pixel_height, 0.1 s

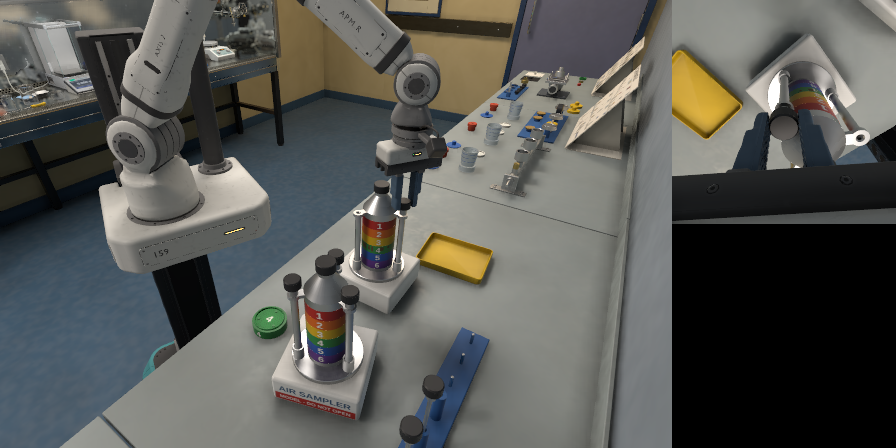R 129 375 634, 0 100 0, -93 0 -36, 25. Base. Camera 613, 0 56 83, 100 0 0

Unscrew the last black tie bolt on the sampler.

R403200239500436500494 B500500500
